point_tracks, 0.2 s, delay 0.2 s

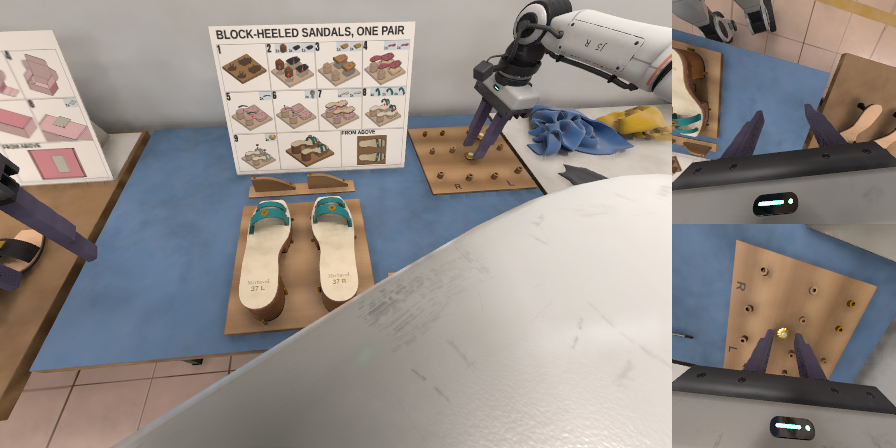R 346 -191 649, 0 57 82, -21 -80 56, 39. L -374 51 337, 0 58 82, -89 38 -27, 76. Head -31 55. Camera 463, 0 -58 -82
0: (498.2, 100.3, 0.551)
1: (479.8, 154.1, 0.633)
2: (467.8, 139.1, 0.666)
10: (-71.2, 203.2, 0.239)
11: (1.2, 278.7, 0.324)
12: (89.2, 247.5, 0.350)
head: (-0.549, 0.958)

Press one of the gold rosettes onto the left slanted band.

0: (496.6, 103.5, 0.557)
1: (478.5, 156.4, 0.638)
2: (466.7, 141.5, 0.671)
10: (-71.4, 203.4, 0.239)
11: (1.1, 278.9, 0.324)
12: (89.1, 247.6, 0.350)
head: (-0.547, 0.958)
